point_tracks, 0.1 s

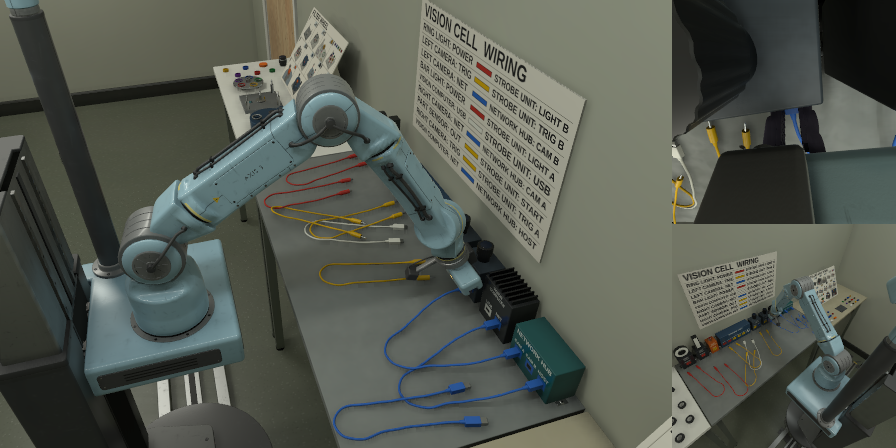R 274 128 1183, 38 66 65, 29 58 -76, 14. Base. Camera 863, -1 -80 -61
0: (448.2, 246.9, 1.106)
1: (458.1, 277.0, 1.196)
2: (465.4, 287.2, 1.170)
base: (0.000, 0.000, 0.000)

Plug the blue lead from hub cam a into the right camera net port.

0: (448.2, 246.9, 1.106)
1: (456.5, 274.7, 1.202)
2: (467.1, 289.6, 1.165)
